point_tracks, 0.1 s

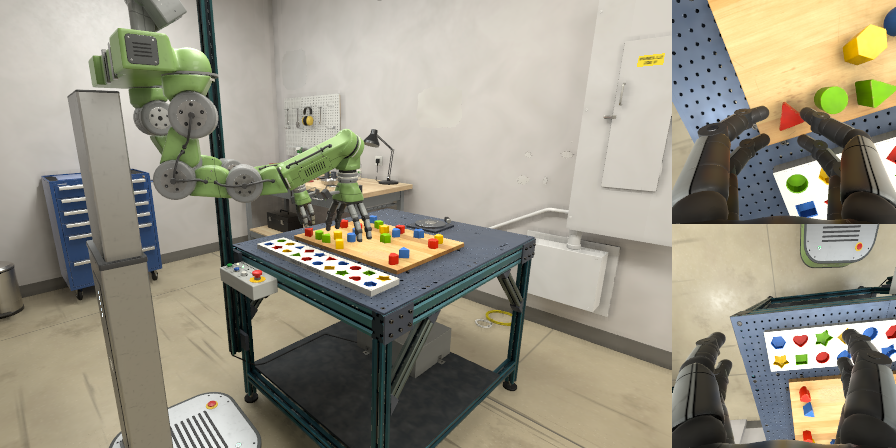R 35 21 1151, 1 97 25, -62 -19 76, 126, tips 18 -74 147, 18 74 147, -18 74 147, -18 -74 147. L -132 -10 1757, 20 92 33, 38 24 -89, 34, tips 18 25 147, 18 -25 147, -18 -25 147, -18 25 147. Base. Camera 523, -1 -97 -25
0: (346.6, 190.6, 1.121)
1: (363.0, 235.2, 1.095)
2: (331.9, 225.1, 1.207)
3: (0.018, -0.074, 0.147)
4: (0.018, 0.074, 0.147)
5: (-0.018, 0.074, 0.147)
6: (-0.018, -0.074, 0.147)
10: (300.3, 196.2, 1.717)
11: (308.2, 222.2, 1.733)
12: (304.5, 219.5, 1.781)
13: (0.018, 0.025, 0.147)
14: (0.018, -0.025, 0.147)
15: (-0.018, -0.025, 0.147)
16: (-0.018, 0.025, 0.147)
base: (0.000, 0.000, 0.000)

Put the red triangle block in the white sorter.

0: (346.6, 190.5, 1.121)
1: (363.0, 235.2, 1.095)
2: (331.9, 225.1, 1.207)
10: (300.5, 197.8, 1.721)
11: (308.3, 223.8, 1.734)
12: (305.1, 221.1, 1.783)
14: (0.018, -0.024, 0.147)
15: (-0.018, -0.024, 0.147)
